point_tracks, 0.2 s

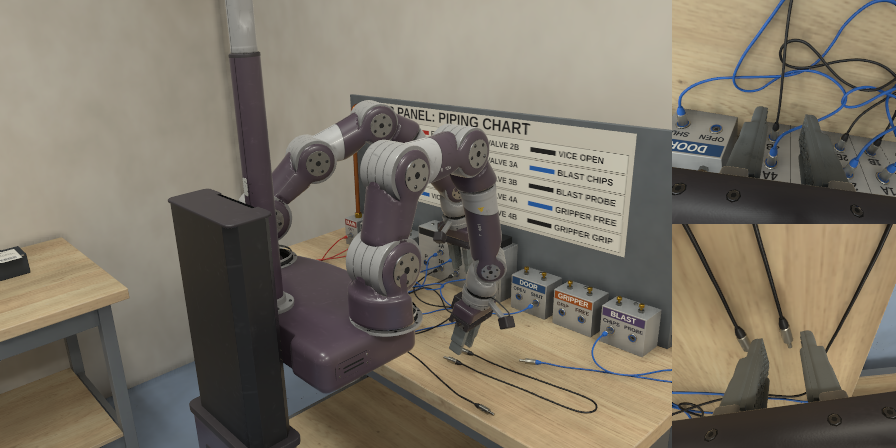R 281 267 1412, -15 84 52, -71 27 -65, 32. L 327 106 1624, 20 87 45, -64 -23 74, 32. Base. Camera 802, -6 -94 -34
0: (475.0, 300.8, 1.350)
1: (467.3, 338.1, 1.429)
2: (453.9, 347.2, 1.396)
10: (457.1, 223.5, 1.570)
11: (454.7, 261.3, 1.643)
12: (470.5, 267.0, 1.605)
base: (0.000, 0.000, 0.000)

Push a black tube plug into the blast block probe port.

0: (471.3, 309.1, 1.362)
1: (463.5, 345.3, 1.442)
2: (450.7, 355.0, 1.407)
10: (457.1, 223.5, 1.571)
11: (454.7, 261.4, 1.643)
12: (470.5, 267.0, 1.605)
